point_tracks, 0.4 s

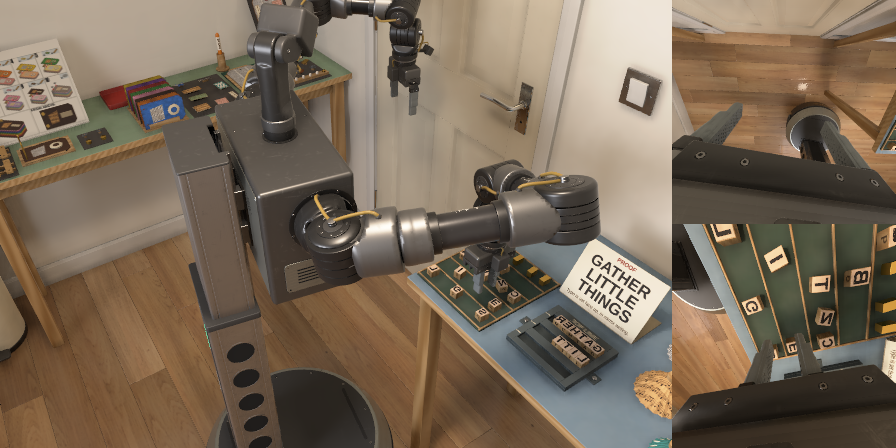R 342 137 1405, 4 78 63, 86 -35 37, 31. L 193 -353 1760, 4 77 63, 36 58 -73, 110. Base. Camera 1070, -4 -77 -63
0: (490.1, 243.2, 1.329)
1: (475.5, 287.1, 1.395)
2: (492.6, 278.6, 1.414)
10: (403.5, 61.2, 1.684)
11: (412.3, 110.5, 1.712)
12: (392.6, 91.0, 1.808)
base: (0.000, 0.000, 0.000)

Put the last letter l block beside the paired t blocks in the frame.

0: (450.5, 223.1, 1.388)
1: (437.9, 265.7, 1.455)
2: (455.0, 258.0, 1.473)
10: (403.5, 61.2, 1.684)
11: (412.3, 110.5, 1.712)
12: (392.6, 91.0, 1.807)
